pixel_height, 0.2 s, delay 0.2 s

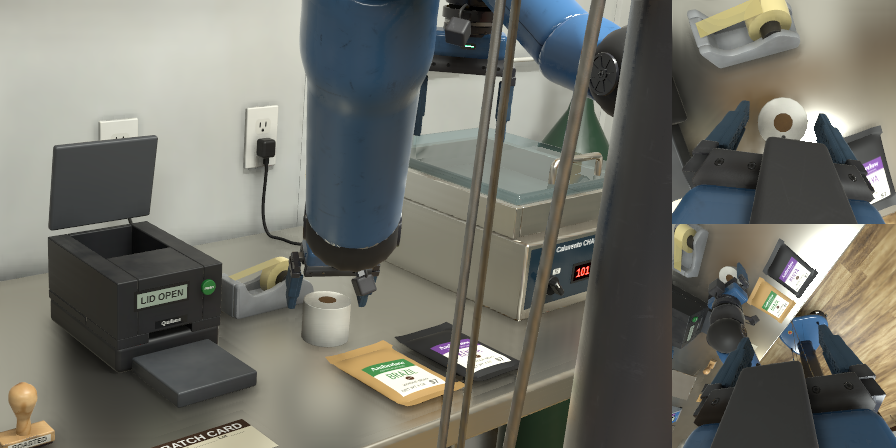R 175 273 1276, 0 100 0, 100 0 -10, 94. L 24 555 1380, -11 87 49, 98 0 22, 94. Camera 620, 2 31 95, 100 -7 0

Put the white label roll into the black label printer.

R458127348 L326295065500500500460
